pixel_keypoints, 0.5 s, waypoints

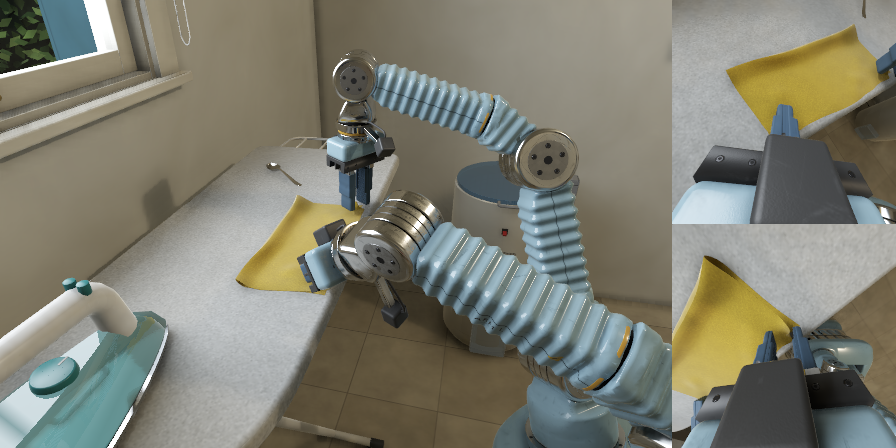R 36 -45 846, 1 86 51, 77 -34 54, 26. L -35 67 660, -45 25 86, 80 -32 51, 0. Camera 1279, -4 -87 -49

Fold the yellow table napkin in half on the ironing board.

R516347490506448491525436491 L514546499481564500469572500
